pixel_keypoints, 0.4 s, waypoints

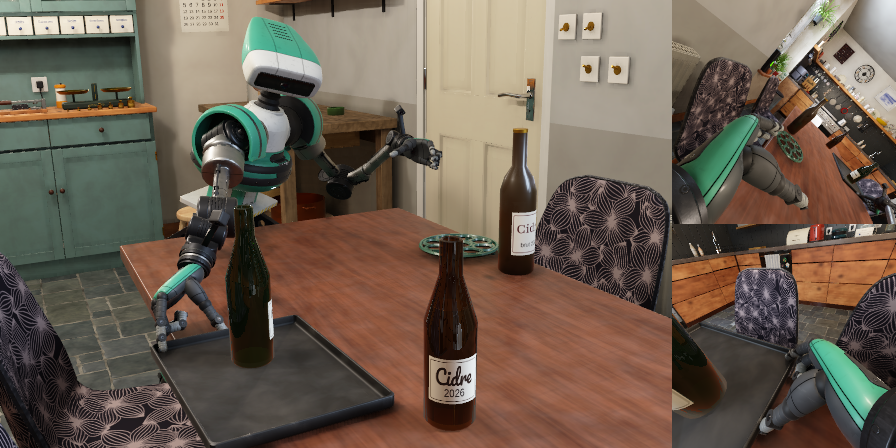R -239 188 1180, 40 85 -36, -81 14 -57, 68, tips 15 -13 123, 16 98 126, 6 43 74, -10 40 66, -21 39 59. L 213 -192 1974, -38 37 -85, -92 -4 39, 96, tips 15 12 123, 21 -106 124, 4 -106 125, -13 -107 122, -28 -104 102. Camera 1238, -3 -97 -25

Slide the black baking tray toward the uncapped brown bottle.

R335562499379649496334665501t507505502i497494501m500500500r500500500l500500499 L587378500
